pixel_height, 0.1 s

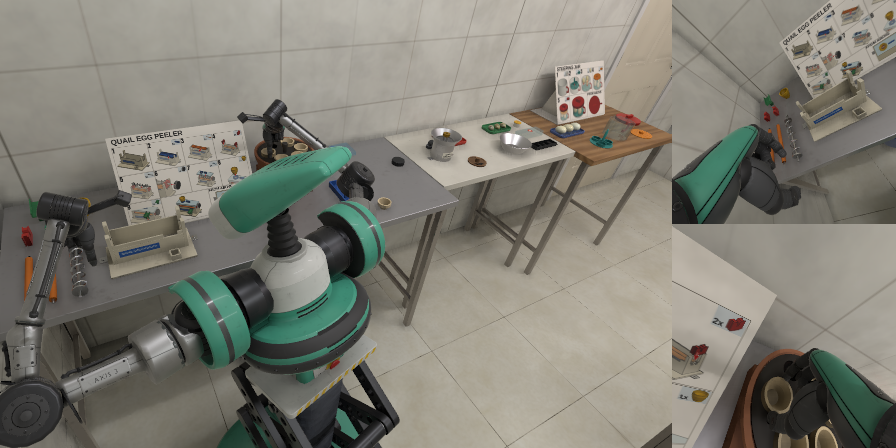R -174 767 1330, 1 100 0, -19 0 98, 29, tips 15 15 124, 15 75 125, 6 44 63, -10 42 56, -22 41 51. L -493 684 682, 0 100 0, 61 0 -79, 30, tips 15 -16 124, 15 -77 126, 7 -44 74, -10 -40 66, -21 -39 59. Base. Camera 920, 5 63 77, 100 -9 0

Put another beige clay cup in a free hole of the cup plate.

R268150154500500500485t500508500i500492499m500500500r500500500l500500500 L088251236500500500501t500500500i500500500m500500500r500501500l499500500 B500500500
